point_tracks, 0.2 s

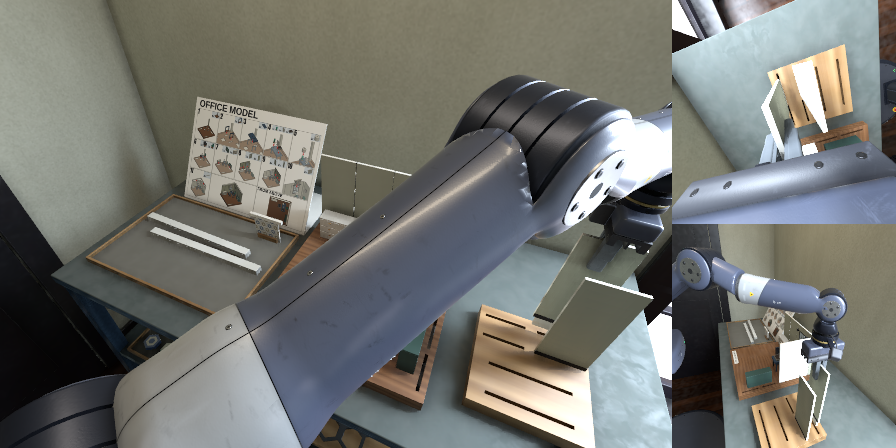R 423 60 578, -2 76 65, -45 58 -69, 5. Base. Camera 660, 1 -76 -65
0: (637.4, 200.6, 0.501)
1: (595.1, 254.8, 0.587)
2: (595.9, 264.9, 0.570)
base: (0.000, 0.000, 0.000)

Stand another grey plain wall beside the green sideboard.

0: (613.1, 192.9, 0.507)
1: (575.1, 248.7, 0.592)
2: (574.6, 256.3, 0.578)
